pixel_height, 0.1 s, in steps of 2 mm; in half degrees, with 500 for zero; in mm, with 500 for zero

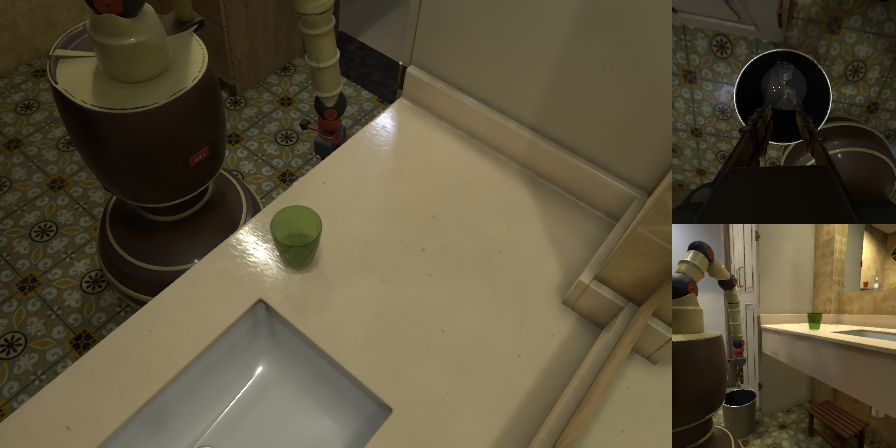R 22 1234 1071, 2 100 0, -49 1 -87, 40. Camera 1623, 3 81 59, 100 -3 0

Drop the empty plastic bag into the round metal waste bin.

done
